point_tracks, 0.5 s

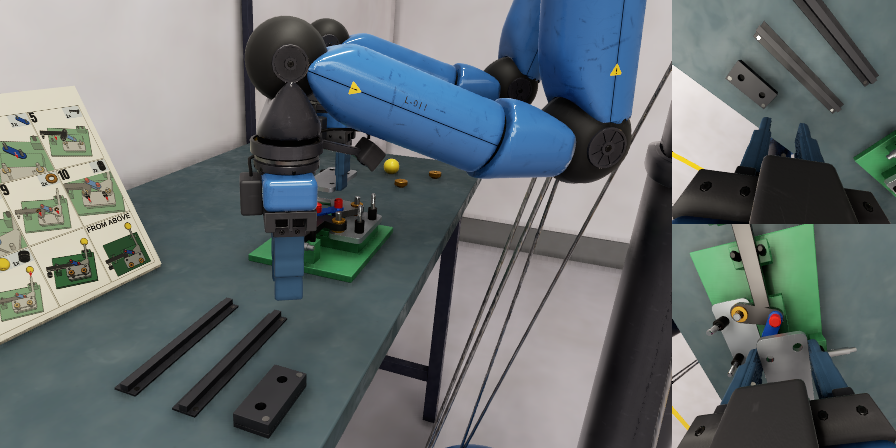R -22 -78 913, -3 93 38, -92 -17 36, 58. L -52 58 561, -3 93 37, -17 -37 91, 32. Base. Camera 379, 3 -93 -37
0: (323.8, 108.6, 0.868)
1: (343.0, 181.5, 0.900)
2: (302.3, 175.1, 0.927)
10: (285.8, 168.6, 0.516)
11: (284.1, 266.4, 0.585)
12: (288.2, 289.3, 0.537)
base: (0.000, 0.000, 0.000)

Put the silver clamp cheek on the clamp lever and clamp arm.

0: (345.6, 113.1, 0.822)
1: (362.3, 189.2, 0.856)
2: (324.2, 183.3, 0.879)
10: (285.9, 168.6, 0.516)
11: (284.1, 266.3, 0.585)
12: (288.1, 289.3, 0.537)
